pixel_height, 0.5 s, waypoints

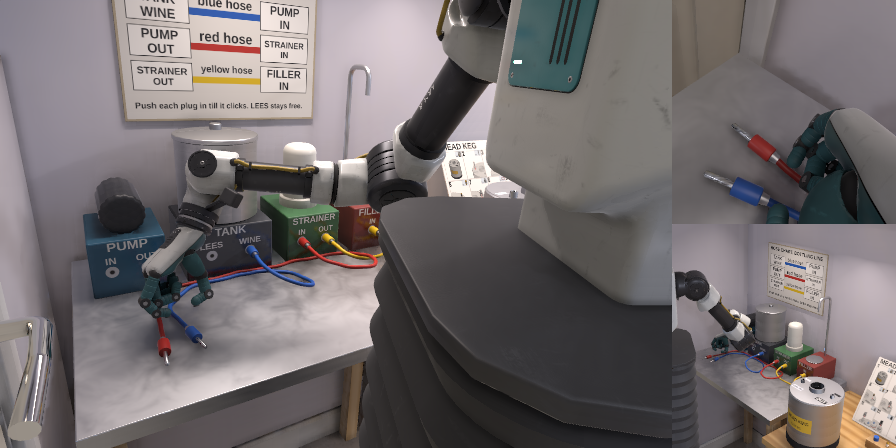R -225 397 601, 24 94 -22, -74 3 -67, 20, tips 16 23 106, 17 72 108, 6 43 74, -10 41 66, -21 39 60. Base. Camera 433, 2 35 93, 100 -6 0

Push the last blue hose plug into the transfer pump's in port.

R187314034495500506493t501505500i501495500m500500500l500500500 B500500500
